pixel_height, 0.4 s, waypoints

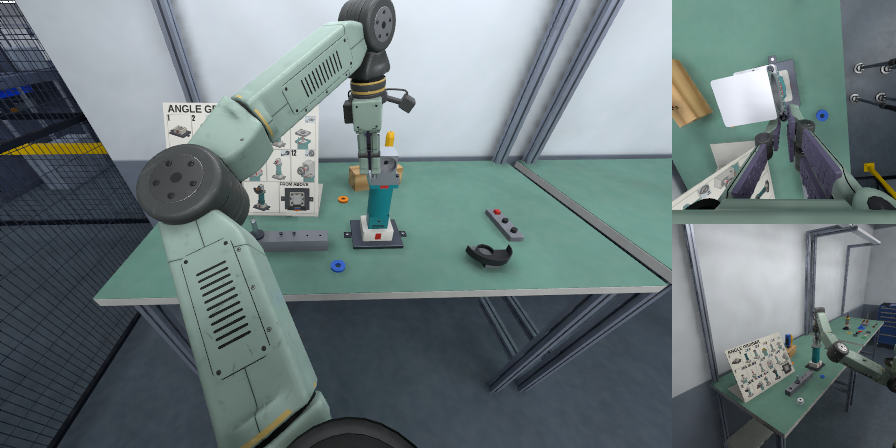R 77 243 513, 12 99 6, -17 8 -98, 8. Base. Head 9 39. Camera 482, 0 63 78, 100 0 0

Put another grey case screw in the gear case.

R370163237504500499499 B500500500
